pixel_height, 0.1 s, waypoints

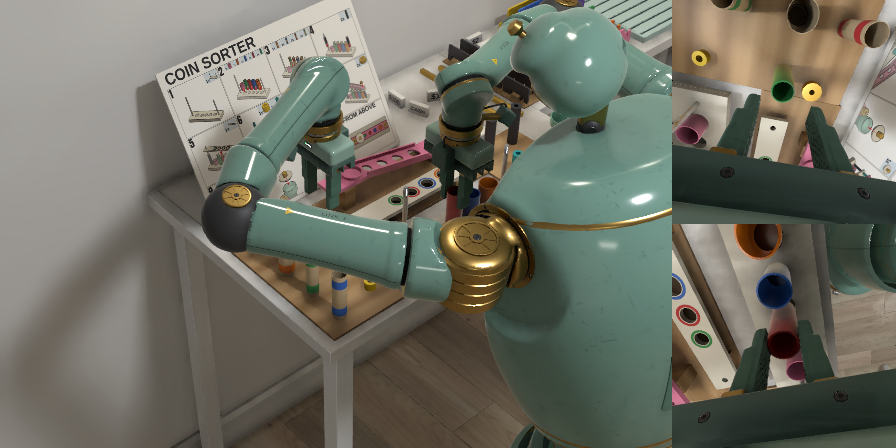R 189 1145 1432, 0 100 0, 64 0 -77, 27. L -29 1116 1403, 0 100 0, -64 0 77, 44. Base. Camera 1241, 0 64 76, 100 0 0

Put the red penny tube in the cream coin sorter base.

R454198089500499500498 L321192124501499500501 B500500500
